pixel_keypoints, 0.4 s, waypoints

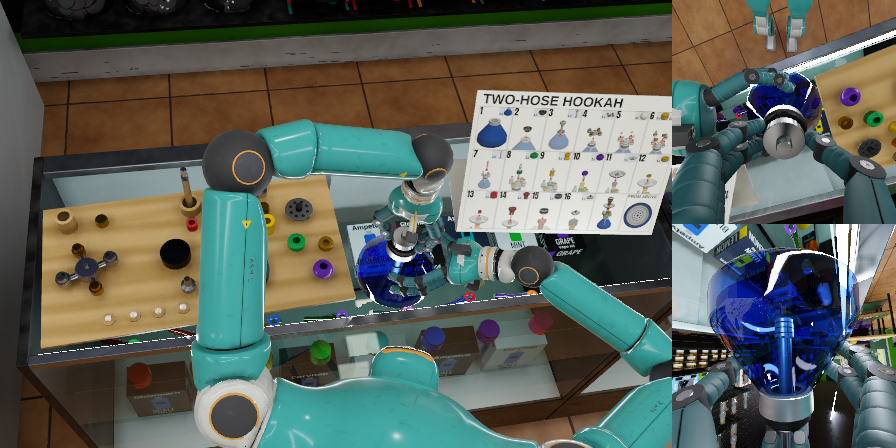R 130 62 1283, -89 -5 45, -30 80 -51, 94, tips 0 -54 146, 12 64 147, -12 50 147. L 124 24 1225, -7 53 85, -97 -22 6, 41, tips 0 30 146, 12 -28 147, -12 -28 147. Base. Camera 1190, 7 -53 -84

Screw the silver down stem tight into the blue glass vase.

R629557504573519501561583507t500520500i500485502m500485500 L579462500552515499583521502t500500500i500507500m500502500 B500500500
